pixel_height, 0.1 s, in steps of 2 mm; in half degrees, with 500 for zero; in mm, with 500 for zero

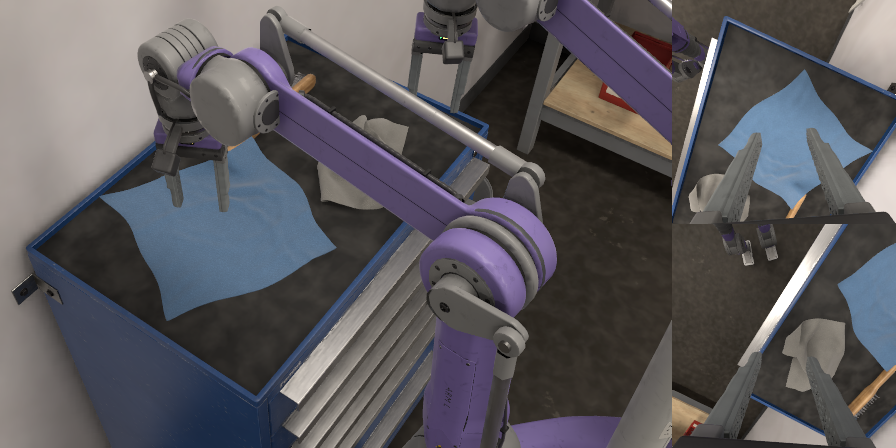R 161 785 892, -2 100 0, -99 -2 12, 51. L -161 816 722, -1 100 1, -99 -1 11, 51. Camera 1974, 2 77 64, 100 -2 0

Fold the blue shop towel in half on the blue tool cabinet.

R412123579500518501489 L192216566500519501489
